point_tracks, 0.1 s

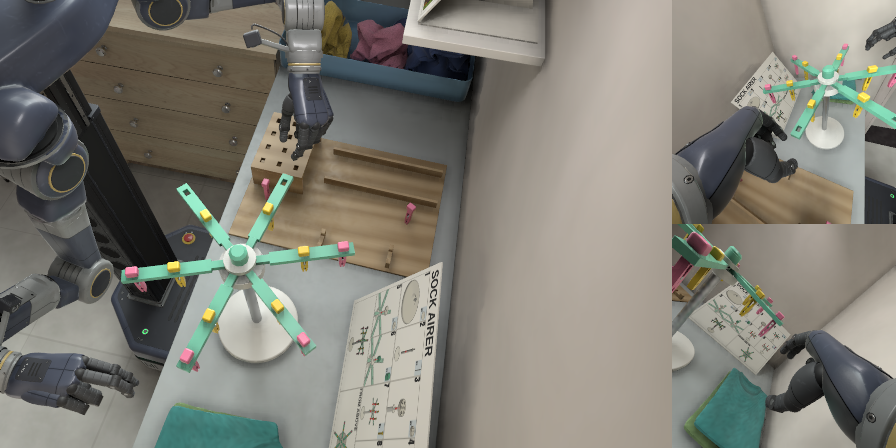R -357 264 809, 54 57 62, 84 -28 -46, 70, tips 15 4 125, 24 89 126, 6 89 125, -10 40 66, -21 39 60. L -88 -150 969, -35 63 69, -48 -76 45, 20, tips 15 -23 124, 15 -71 126, 6 -43 74, -10 -40 66, -21 -39 60. Base. Camera 1893, 3 -51 -86
0: (42.2, 358.7, 0.734)
1: (92.3, 392.8, 0.830)
2: (128.4, 385.3, 0.788)
3: (0.015, 0.004, 0.125)
4: (0.024, 0.089, 0.126)
5: (0.006, 0.089, 0.125)
6: (-0.010, 0.040, 0.066)
7: (-0.021, 0.039, 0.060)
10: (308.8, 93.3, 0.885)
11: (284.4, 137.0, 0.978)
12: (293.5, 151.4, 0.960)
13: (0.015, -0.023, 0.124)
14: (0.015, -0.071, 0.126)
15: (0.006, -0.043, 0.074)
16: (-0.010, -0.040, 0.066)
17: (-0.021, -0.039, 0.060)
base: (0.000, 0.000, 0.000)

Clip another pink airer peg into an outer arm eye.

0: (42.0, 358.6, 0.734)
1: (92.1, 392.8, 0.830)
2: (128.4, 385.2, 0.787)
6: (-0.010, 0.041, 0.066)
10: (328.3, 98.3, 0.918)
11: (303.2, 141.3, 1.009)
12: (313.5, 154.7, 0.992)
13: (0.015, -0.022, 0.124)
17: (-0.021, -0.039, 0.059)
